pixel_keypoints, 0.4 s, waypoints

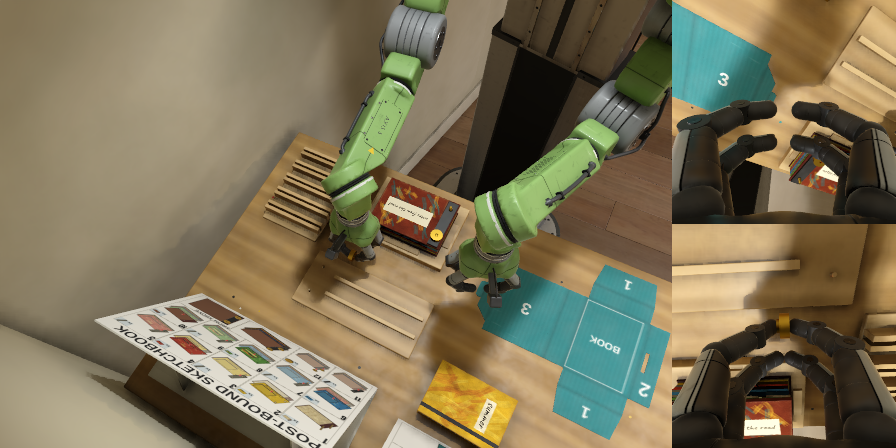R 45 49 1077, 9 45 89, -86 -41 30, 8, tips 18 -12 146, 18 12 146, -18 8 145, -18 -8 144. L 258 103 931, 10 45 89, -99 -2 12, 12, tips 18 14 131, 18 -14 131, -18 -14 131, -18 14 131. Base. Camera 1014, -9 -45 -89

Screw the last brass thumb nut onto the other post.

R523497509530538510521532507t500503499i500496499m500500500r500500500 L651543500633582500648583500t500500500i500500500m500500500r500500500 B500500500
